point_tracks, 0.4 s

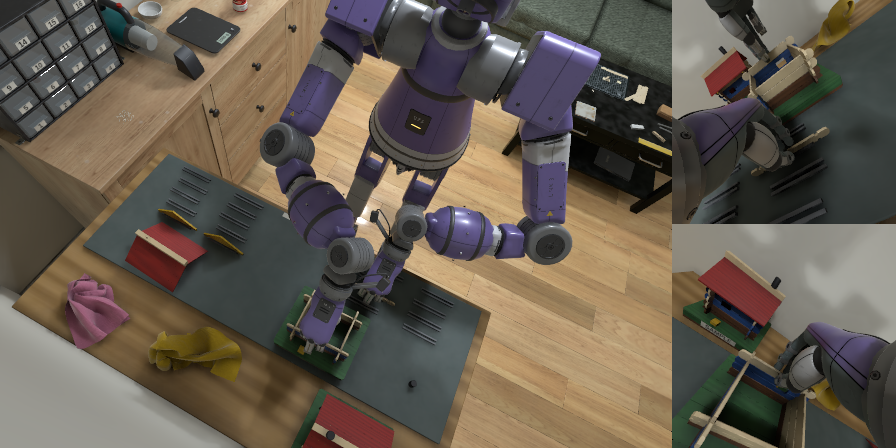R -37 246 836, -17 54 82, -42 71 -56, 5, tips 14 37 124, 24 56 126, 6 57 126, -10 42 56. L 81 167 989, -14 51 85, 44 -74 51, 8, tips 15 -35 124, 24 -58 125, 6 -58 125, -10 -40 66. Base. Camera 970, 11 -46 -88
0: (326.5, 318.5, 0.737)
1: (320.3, 332.8, 0.843)
2: (315.1, 342.9, 0.829)
3: (0.014, 0.037, 0.124)
4: (0.024, 0.056, 0.126)
5: (0.006, 0.057, 0.126)
6: (-0.010, 0.042, 0.056)
10: (378.0, 269.6, 0.887)
11: (369.2, 284.4, 0.996)
12: (364.9, 293.5, 0.982)
13: (0.015, -0.035, 0.124)
14: (0.024, -0.058, 0.125)
15: (0.006, -0.058, 0.125)
16: (-0.010, -0.040, 0.066)
base: (0.000, 0.000, 0.000)

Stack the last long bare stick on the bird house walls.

0: (315.7, 305.1, 0.724)
1: (311.7, 319.4, 0.832)
2: (304.4, 333.0, 0.814)
3: (0.015, 0.033, 0.124)
4: (0.024, 0.061, 0.126)
5: (0.006, 0.061, 0.126)
6: (-0.010, 0.040, 0.064)
10: (377.9, 269.8, 0.889)
11: (368.5, 285.7, 0.996)
12: (365.4, 292.3, 0.985)
13: (0.015, -0.040, 0.124)
14: (0.024, -0.052, 0.125)
15: (0.006, -0.051, 0.125)
